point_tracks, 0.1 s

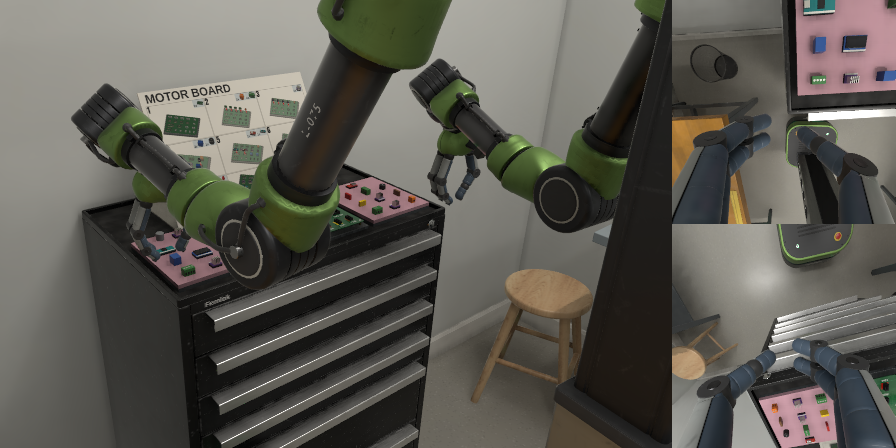R 235 -61 1276, -3 90 43, -88 18 -45, 18, tips 0 -18 145, 12 17 147, -12 17 147. L -276 35 1034, -7 88 46, 86 -19 48, 28, tips 0 23 145, 12 -22 147, -12 -22 147. Base. Camera 593, 3 -90 -43
0: (458.9, 135.4, 1.225)
1: (459.3, 191.3, 1.285)
2: (444.3, 194.3, 1.268)
3: (0.000, -0.018, 0.145)
4: (0.012, 0.017, 0.147)
5: (-0.012, 0.017, 0.147)
10: (161.1, 177.0, 0.979)
11: (180.0, 241.6, 1.045)
12: (150.9, 247.6, 1.022)
13: (0.000, 0.023, 0.145)
14: (0.012, -0.022, 0.147)
15: (-0.012, -0.022, 0.147)
base: (0.000, 0.000, 0.000)

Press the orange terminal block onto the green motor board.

0: (458.4, 135.4, 1.225)
1: (458.9, 191.3, 1.285)
2: (443.9, 194.3, 1.268)
3: (0.000, -0.018, 0.146)
10: (160.5, 177.3, 0.979)
11: (179.3, 241.9, 1.045)
12: (150.5, 247.8, 1.022)
13: (0.000, 0.023, 0.146)
base: (0.013, -0.023, 0.026)
